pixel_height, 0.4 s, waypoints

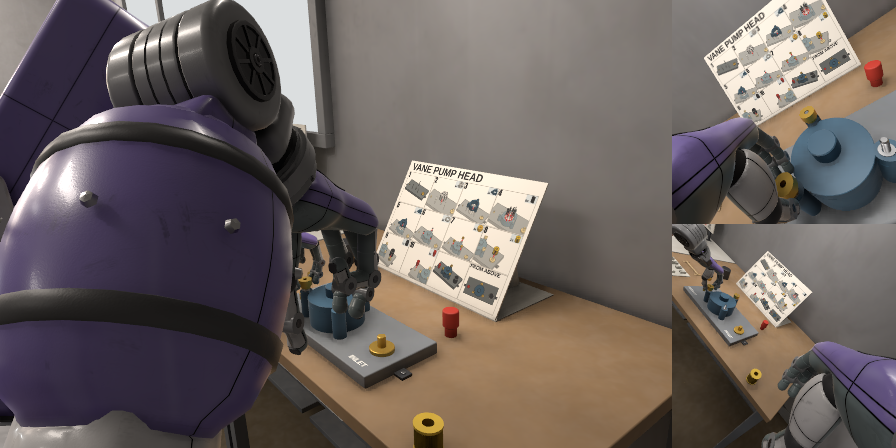R -24 195 372, 0 100 0, 59 0 81, 52, tips 15 13 124, 23 80 125, 6 81 125, -10 40 66. L -93 412 950, 2 100 4, -73 4 -69, 27, tips 14 -25 124, 24 -67 125, 6 -68 125, -10 -43 56. Base. Camera 517, -2 30 95, 100 7 0

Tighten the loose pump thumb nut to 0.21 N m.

R323316322500500500501t500499500i500500500r500500500 L303279105500500501502t500501500i499498500m500498500r500501505 B500500500
